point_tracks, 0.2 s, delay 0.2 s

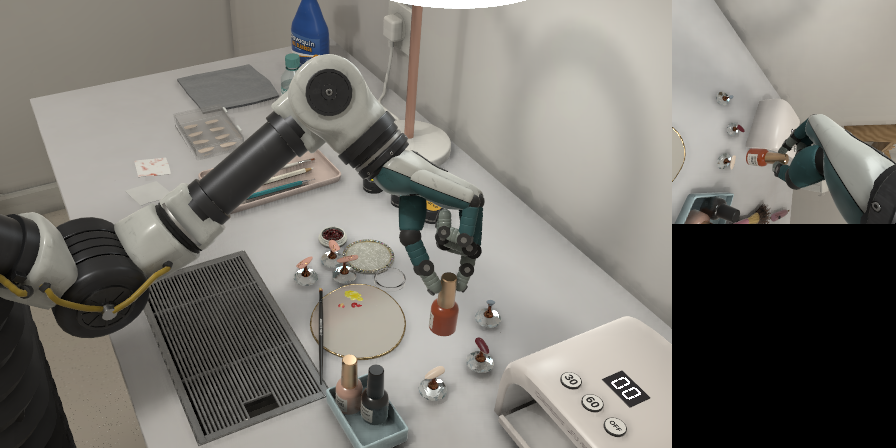R 114 57 758, 10 99 6, 99 -11 8, 4, tips 15 33 124, 16 59 126, 7 45 63, -10 42 56, -22 42 51. Camera 656, 0 -79 -61
0: (436.2, 161.0, 0.751)
1: (435.6, 280.1, 0.757)
2: (459.1, 277.4, 0.759)
3: (0.015, 0.033, 0.124)
4: (0.016, 0.059, 0.126)
5: (0.007, 0.045, 0.063)
6: (-0.010, 0.042, 0.056)
7: (-0.022, 0.042, 0.051)

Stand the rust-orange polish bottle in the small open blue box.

0: (402.7, 190.8, 0.704)
1: (383.1, 315.7, 0.711)
2: (404.1, 317.6, 0.708)
3: (0.016, 0.045, 0.120)
4: (0.017, 0.047, 0.121)
7: (-0.021, 0.041, 0.051)
